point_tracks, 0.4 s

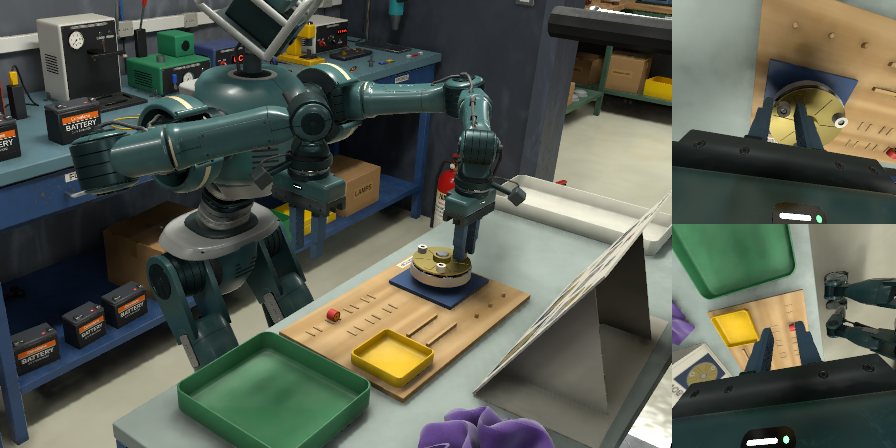R -45 34 1115, -4 91 42, -76 -30 57, 30. L 246 50 1364, -4 91 42, -65 30 -70, 29. Base. Camera 1575, 4 -90 -42
0: (307.7, 173.0, 1.065)
1: (318.0, 249.6, 1.101)
2: (294.5, 239.6, 1.130)
10: (470.8, 191.5, 1.314)
11: (456.3, 253.4, 1.347)
12: (469.6, 245.2, 1.382)
base: (0.000, 0.000, 0.000)

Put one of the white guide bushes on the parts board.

0: (307.7, 172.9, 1.065)
1: (318.0, 249.6, 1.101)
2: (294.6, 239.6, 1.130)
10: (470.9, 191.5, 1.314)
11: (460.4, 251.0, 1.358)
12: (465.9, 247.7, 1.372)
